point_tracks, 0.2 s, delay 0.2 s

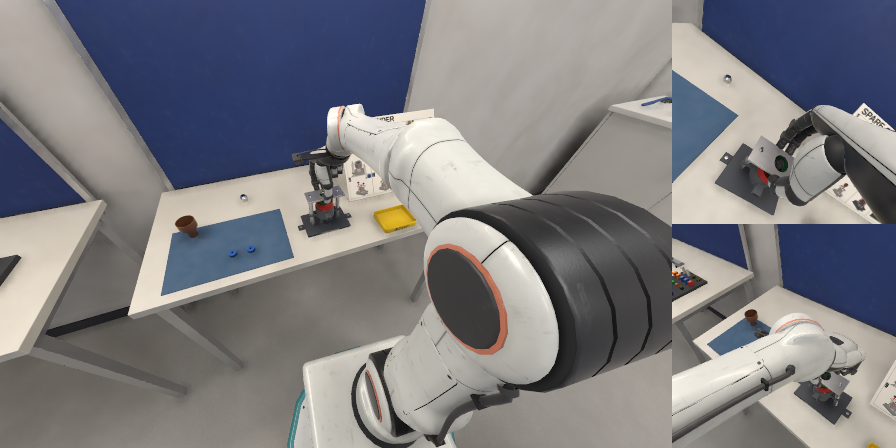R -41 -104 735, 0 70 72, -35 -67 65, 48, tips 22 31 176, 34 101 178, 9 101 178, -14 61 80, -31 60 72. Camera 592, 0 -70 -72
0: (320.8, 158.1, 0.649)
1: (326.0, 197.4, 0.712)
2: (319.4, 185.4, 0.757)
3: (0.022, 0.031, 0.176)
4: (0.034, 0.101, 0.178)
5: (0.009, 0.101, 0.178)
6: (-0.014, 0.061, 0.080)
7: (-0.031, 0.060, 0.072)

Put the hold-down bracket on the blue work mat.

0: (320.4, 154.3, 0.640)
1: (324.9, 193.1, 0.708)
2: (319.8, 183.7, 0.743)
3: (0.024, 0.055, 0.171)
4: (0.033, 0.089, 0.175)
5: (0.009, 0.089, 0.174)
